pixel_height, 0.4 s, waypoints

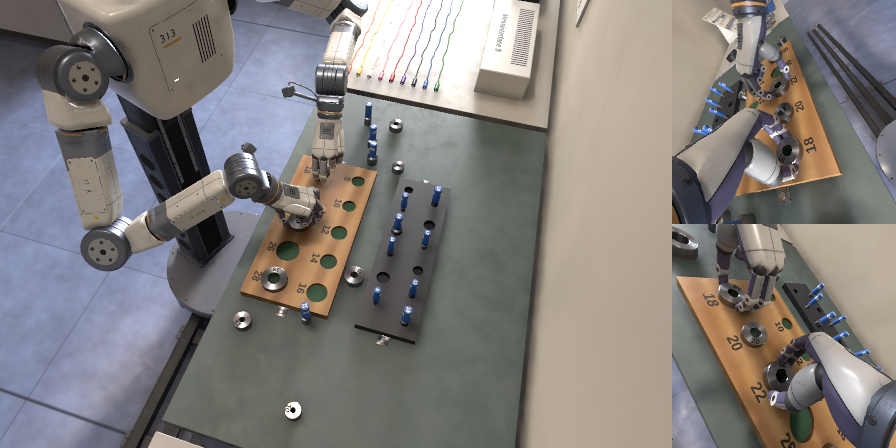R -88 974 700, 1 100 -2, 98 0 21, 46, tips 15 14 124, 24 75 125, 6 75 125, -10 42 56, -22 42 51. L -38 974 857, -1 100 -1, 9 1 100, 38, tips 15 -20 124, 24 -73 125, 6 -72 125, -10 -43 56, -22 -42 51. Camera 1009, 0 82 58, 100 0 0

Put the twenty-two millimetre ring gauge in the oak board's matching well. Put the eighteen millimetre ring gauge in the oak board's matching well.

R299219033500500500510t500494500i500506500m500506500r500499500l501499500 L321168033500500500510t500506500i500494500m500495500r500500500l500500501
